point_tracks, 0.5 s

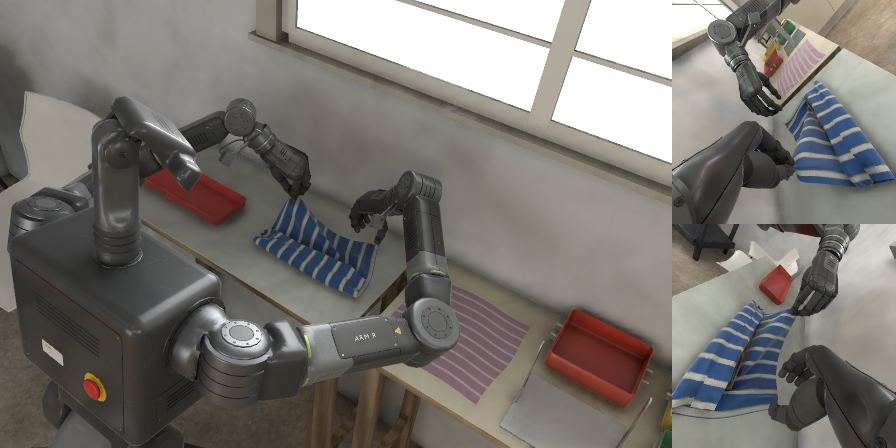R 74 20 1373, -2 67 74, -72 -52 46, 40, tips 15 20 125, 21 74 125, 4 75 126, -13 75 122, -28 75 109. L -99 -72 1427, 11 63 77, -89 -27 35, 0, tips 14 -42 125, 22 -51 126, 4 -51 126, -12 -47 122, -28 -49 109. Base. Camera 1757, 7 -77 -64
0: (370.7, 194.4, 1.285)
1: (377.5, 238.8, 1.360)
2: (357.8, 225.0, 1.387)
3: (0.015, 0.020, 0.125)
4: (0.021, 0.074, 0.125)
5: (0.004, 0.075, 0.126)
6: (-0.013, 0.075, 0.122)
7: (-0.028, 0.075, 0.109)
10: (283.6, 156.3, 1.334)
11: (289.1, 191.5, 1.430)
12: (296.5, 193.6, 1.423)
13: (0.014, -0.042, 0.125)
14: (0.022, -0.051, 0.126)
15: (0.004, -0.051, 0.126)
16: (-0.012, -0.047, 0.122)
17: (-0.028, -0.049, 0.109)
base: (0.000, 0.000, 0.000)

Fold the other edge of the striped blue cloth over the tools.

0: (371.0, 199.3, 1.358)
1: (374.0, 245.0, 1.423)
2: (354.0, 232.0, 1.451)
3: (0.015, 0.018, 0.125)
4: (0.021, 0.075, 0.125)
5: (0.004, 0.075, 0.125)
6: (-0.013, 0.076, 0.122)
7: (-0.027, 0.077, 0.109)
10: (294.0, 156.6, 1.371)
11: (296.5, 192.9, 1.463)
12: (303.8, 195.1, 1.456)
13: (0.019, -0.072, 0.110)
14: (0.019, -0.033, 0.118)
15: (0.005, -0.042, 0.121)
16: (-0.012, -0.048, 0.122)
